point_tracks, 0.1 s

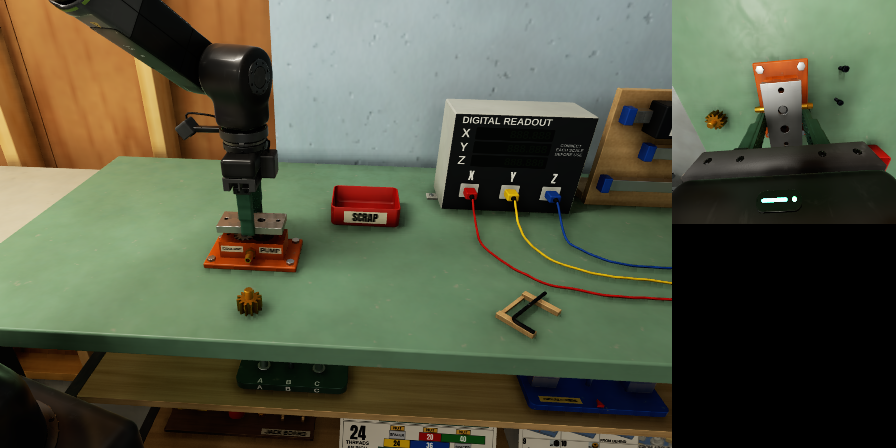R -135 -9 710, -1 87 50, 5 -49 87, 50. Camera 415, 2 -87 -49
0: (244.5, 146.1, 0.651)
1: (246.2, 228.2, 0.680)
2: (255.4, 207.2, 0.740)

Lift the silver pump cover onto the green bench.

0: (244.1, 142.3, 0.647)
1: (246.5, 223.3, 0.681)
2: (254.5, 205.5, 0.733)
